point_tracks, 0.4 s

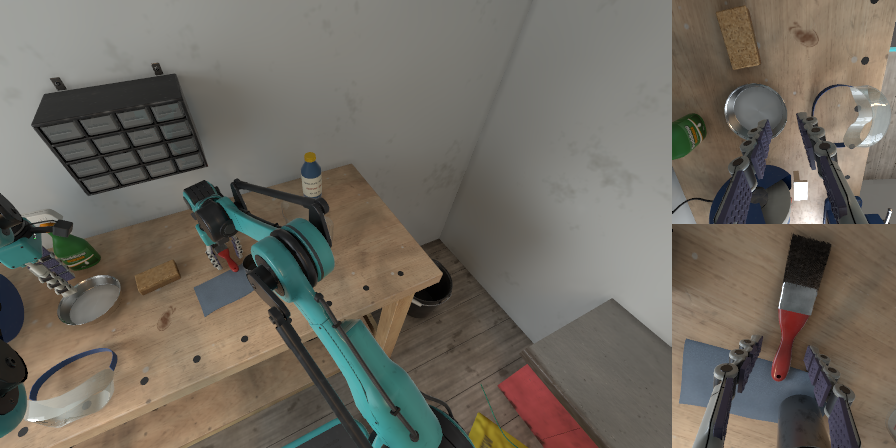R -333 105 936, 0 67 74, 77 -47 43, 56. L -602 127 674, 0 68 73, 57 61 -56, 35. Camera 786, 0 -68 -74
0: (216.0, 231.8, 0.848)
1: (215.6, 263.6, 0.920)
2: (238.4, 250.9, 0.953)
10: (23.2, 246.7, 0.586)
11: (64.7, 289.2, 0.659)
12: (63.0, 271.7, 0.689)

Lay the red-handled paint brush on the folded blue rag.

0: (216.1, 232.3, 0.849)
1: (221.8, 260.7, 0.930)
2: (232.6, 254.6, 0.946)
10: (23.2, 246.7, 0.586)
11: (64.8, 289.2, 0.659)
12: (63.0, 271.7, 0.689)
